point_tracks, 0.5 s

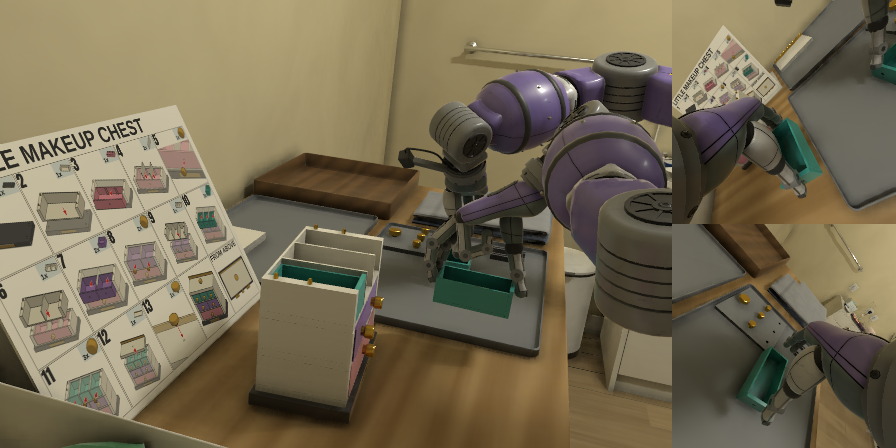R 208 27 1112, 8 96 26, 26 -28 92, 96, tips 15 -12 123, 24 106 124, 6 106 126, -10 41 66. L 180 70 858, -14 98 18, 94 18 -28, 95, tips 16 9 124, 23 -101 125, 6 -100 126, -10 -43 56. Base. Camera 426, 9 -94 -32
0: (457.5, 168.1, 1.081)
1: (456.8, 250.0, 1.059)
2: (463.2, 229.2, 1.166)
3: (0.015, -0.012, 0.123)
4: (0.024, 0.106, 0.124)
5: (0.006, 0.106, 0.126)
6: (-0.010, 0.041, 0.066)
10: (492.3, 185.7, 0.837)
11: (521.4, 287.2, 0.842)
12: (431.7, 268.8, 0.874)
13: (0.016, 0.009, 0.124)
14: (0.023, -0.101, 0.125)
15: (0.006, -0.100, 0.126)
16: (-0.010, -0.043, 0.056)
base: (0.000, 0.000, 0.000)

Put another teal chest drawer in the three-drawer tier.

0: (457.5, 168.2, 1.081)
1: (456.8, 250.1, 1.059)
2: (463.2, 229.2, 1.166)
4: (0.024, 0.107, 0.125)
6: (-0.010, 0.041, 0.065)
10: (487.6, 155.7, 0.789)
11: (513.4, 261.9, 0.797)
12: (429.9, 247.1, 0.821)
13: (0.015, -0.011, 0.128)
14: (0.023, -0.089, 0.128)
15: (0.007, -0.091, 0.126)
16: (-0.010, -0.042, 0.056)
